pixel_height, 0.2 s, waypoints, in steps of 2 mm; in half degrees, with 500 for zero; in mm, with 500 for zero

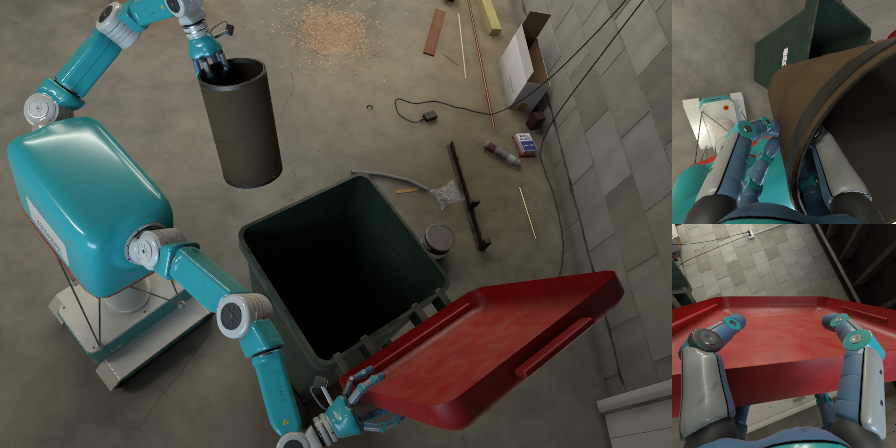R 275 1031 205, 84 -18 51, 40 -43 -81, 105, tips 0 -59 123, 59 0 123, 0 59 123, -59 0 123. L -149 993 977, 40 83 -38, 91 -41 6, 6, tips 0 6 122, 12 0 121, 0 -13 122, -6 0 123. Camera 2111, 14 86 50, 99 -17 0

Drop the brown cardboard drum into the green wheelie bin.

R383391540500500500499t500501500i499500500m500500500r500500500 L226086573498500497494t498473477i471502479m495531476r534502468
